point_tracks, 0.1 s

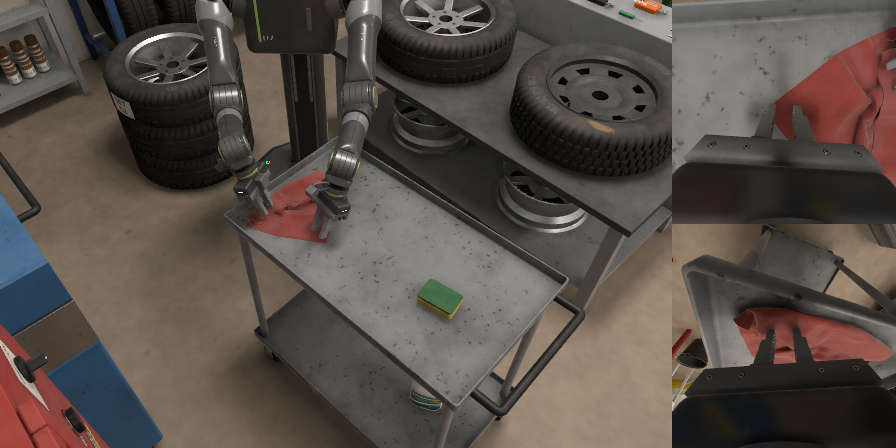R -196 -47 1624, 31 70 64, 37 -71 60, 24. L -44 17 1562, -30 79 54, -59 -60 54, 24. Camera 2001, -3 -66 -76
0: (247.3, 173.5, 1.548)
1: (261.4, 211.5, 1.611)
2: (268.4, 200.6, 1.637)
10: (332.0, 192.8, 1.497)
11: (314.0, 224.2, 1.574)
12: (323.4, 234.2, 1.550)

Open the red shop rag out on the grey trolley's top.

0: (247.7, 175.1, 1.554)
1: (261.7, 213.0, 1.617)
2: (268.6, 202.1, 1.643)
